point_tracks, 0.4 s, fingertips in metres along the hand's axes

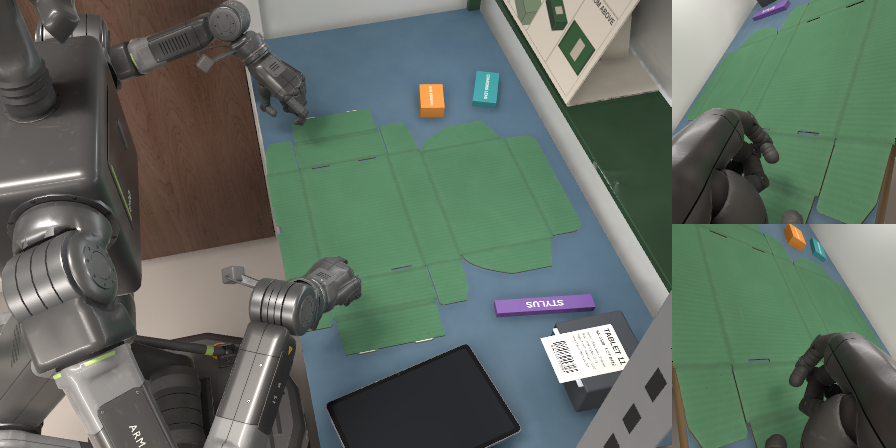R -12 127 1134, 10 53 84, 48 -77 42, 28, tips 16 17 107, 16 77 107, 6 44 74, -10 40 66, -22 39 60. L -100 -207 1410, 13 67 73, -80 -36 48, 28, tips 16 -17 107, 16 -76 108, 6 -44 74, -10 -40 66, -21 -39 59. Base. Camera 1036, -4 -62 -78
0: (318.2, 265.7, 1.033)
1: (320.1, 313.2, 1.124)
2: (334.6, 289.3, 1.144)
3 thumb: (0.016, 0.017, 0.107)
4 index: (0.016, 0.077, 0.107)
5 middle: (0.006, 0.044, 0.074)
6 ring: (-0.010, 0.040, 0.066)
7 little: (-0.022, 0.039, 0.060)
10: (273.4, 70.9, 1.322)
11: (276.3, 116.8, 1.421)
12: (294.5, 123.6, 1.398)
13 thumb: (0.016, -0.017, 0.107)
14 index: (0.016, -0.076, 0.108)
15 middle: (0.006, -0.044, 0.074)
16 ring: (-0.010, -0.040, 0.066)
17 little: (-0.021, -0.039, 0.059)
base: (0.000, 0.000, 0.000)

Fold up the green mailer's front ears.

0: (318.8, 272.7, 1.047)
1: (321.0, 319.1, 1.138)
2: (334.8, 295.0, 1.159)
3 thumb: (0.016, 0.018, 0.106)
5 middle: (0.006, 0.044, 0.075)
6 ring: (-0.010, 0.041, 0.066)
7 little: (-0.021, 0.039, 0.060)
10: (274.5, 78.3, 1.336)
11: (277.6, 123.1, 1.435)
12: (295.1, 130.6, 1.411)
14 index: (0.016, -0.077, 0.108)
15 middle: (0.006, -0.043, 0.074)
17 little: (-0.022, -0.040, 0.059)
